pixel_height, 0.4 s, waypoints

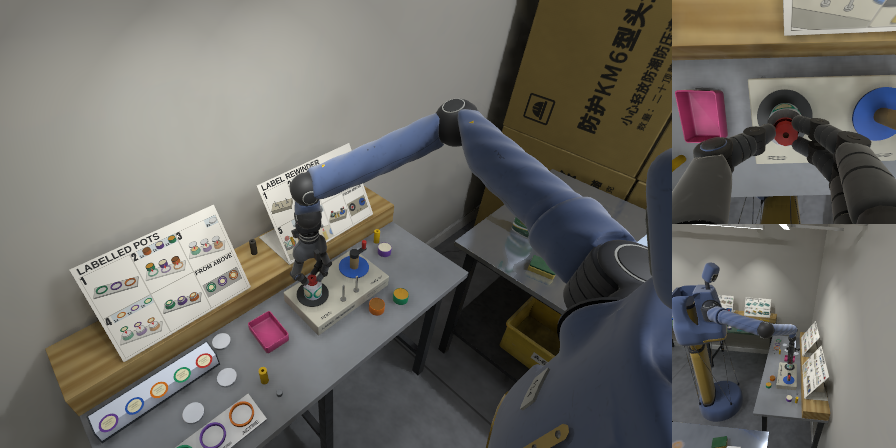R -80 1012 901, -1 100 2, 81 0 59, 20, tips 0 -22 177, 15 19 178, -15 21 178. Base. Camera 1155, 0 66 75, 100 0 0

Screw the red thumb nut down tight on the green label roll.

R310275142500592501486t500510497i500494498m500491498 B500500500
